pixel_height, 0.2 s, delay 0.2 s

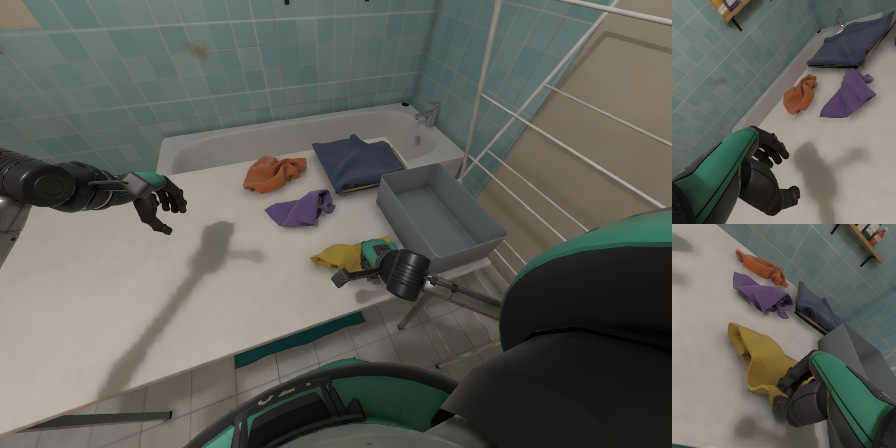R 88 521 263, 0 100 1, -13 -1 99, 0, tips 16 39 123, 22 54 126, 4 54 125, -13 47 122, -28 49 109. L -327 373 303, 0 100 0, -1 0 -100, 40, tips 15 -19 124, 21 -74 125, 4 -74 125, -13 -75 121, -28 -77 109. Base. Head -20 49. Camera 563, 2 79 62, 100 -2 0

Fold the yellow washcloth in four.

R363266050500497499500t505540476i497473486m500487493r500500500l500500500 L172217190500500500499t500499500i500500500m500500500r500500500l500500500 B500500500
